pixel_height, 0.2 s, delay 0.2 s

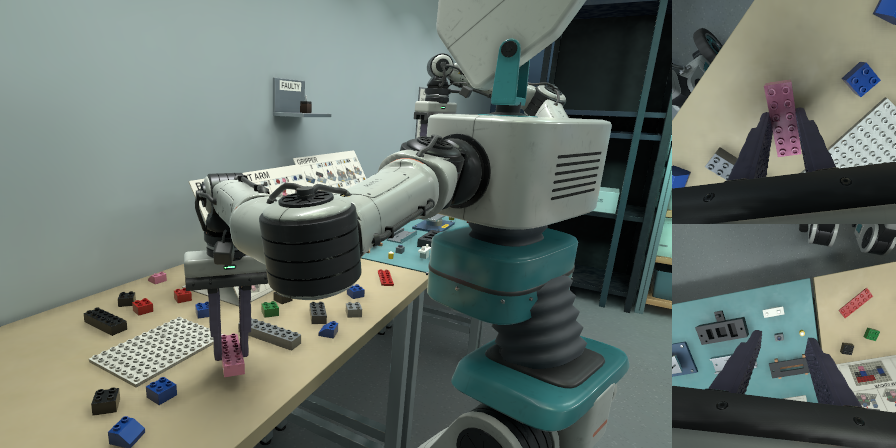R 275 145 1272, 0 100 0, -76 0 -65, 57. L -158 390 658, 0 100 1, -95 0 -31, 30. Base. Camera 438, 1 25 97, 100 -4 0

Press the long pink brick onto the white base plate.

R430162293500500500500 L171333055500442500490 B500500500
